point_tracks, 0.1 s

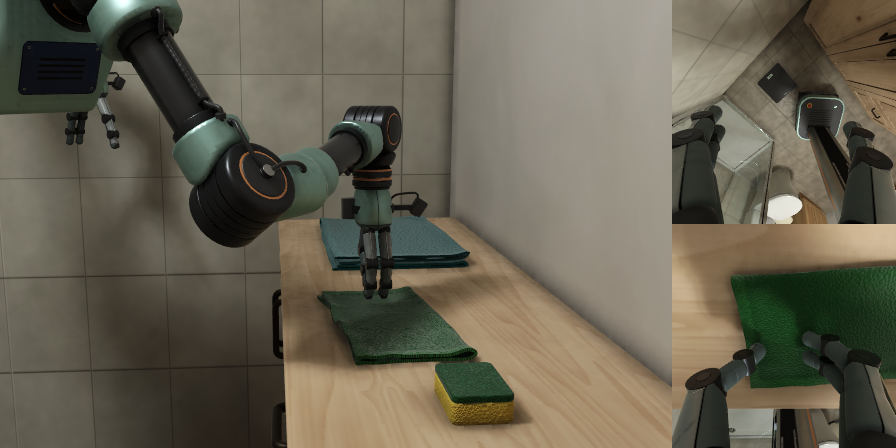R 56 91 1203, 1 99 16, 17 15 -97, 40, tips 0 -29 145, 12 28 147, -12 28 147. L -508 -177 1654, 0 98 18, 76 12 -64, 126, tips 0 75 145, 12 -74 147, -12 -74 147. Camera 348, 0 -98 -19
0: (371.9, 205.0, 1.184)
1: (367.7, 278.6, 1.232)
2: (376.1, 287.5, 1.174)
3: (0.000, -0.029, 0.145)
4: (0.012, 0.028, 0.147)
5: (-0.012, 0.028, 0.147)
10: (89.6, 80.5, 1.632)
11: (113.0, 140.5, 1.608)
12: (73.7, 136.9, 1.701)
13: (0.000, 0.075, 0.145)
14: (0.012, -0.074, 0.147)
15: (-0.012, -0.074, 0.147)

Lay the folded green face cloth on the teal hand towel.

0: (371.6, 206.8, 1.185)
1: (367.4, 280.4, 1.233)
2: (375.7, 289.3, 1.174)
3: (0.000, -0.029, 0.146)
10: (89.4, 80.5, 1.632)
11: (112.9, 140.5, 1.608)
12: (73.6, 136.9, 1.701)
